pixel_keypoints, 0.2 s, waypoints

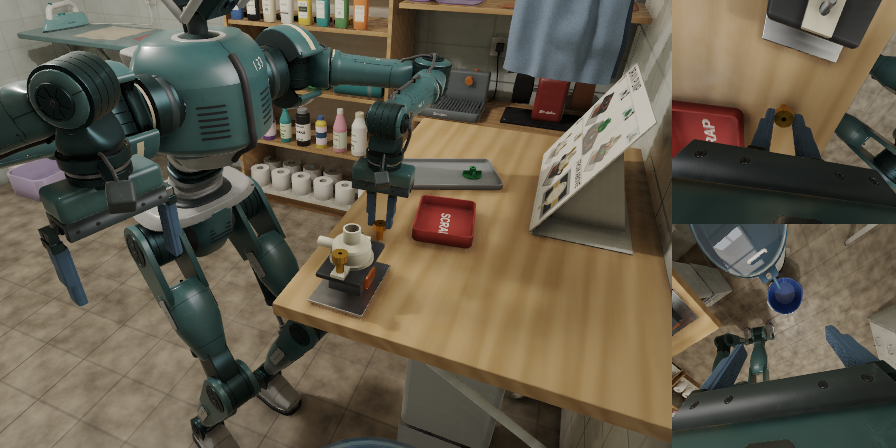R -243 51 562, 0 84 54, -65 41 -64, 110. L 89 -8 961, -1 84 54, -93 -20 30, 26. Base. Camera 560, 0 -84 -54

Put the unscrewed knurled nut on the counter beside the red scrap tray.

R266426500 L547414502535492500552497504 B500500500
